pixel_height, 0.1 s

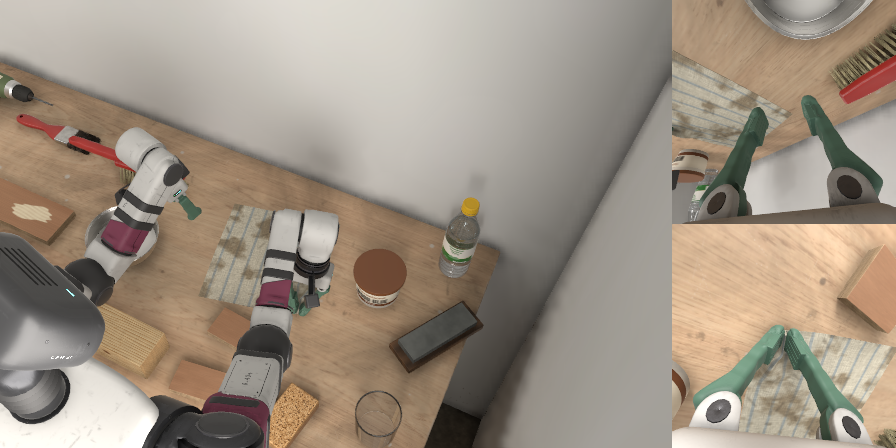R -51 1195 650, -19 96 -20, -96 -14 23, 2. L -286 1107 836, 19 96 19, -66 -2 75, 44. Camera 1213, 1 81 58, 100 -2 0

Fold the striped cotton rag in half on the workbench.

R298306023524504512498 L183202107500500500500
